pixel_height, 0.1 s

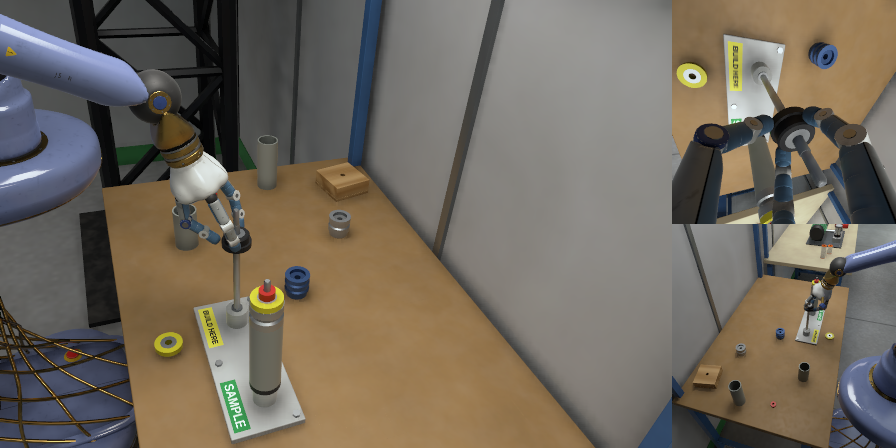R -133 574 757, 37 93 2, 93 -37 3, 38, tips 0 -20 147, 27 15 153, -27 14 153. Base. Camera 791, 5 58 81, 100 -9 0

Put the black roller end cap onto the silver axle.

R226254171500500500485t500501501i492499498m507499499 B500500500
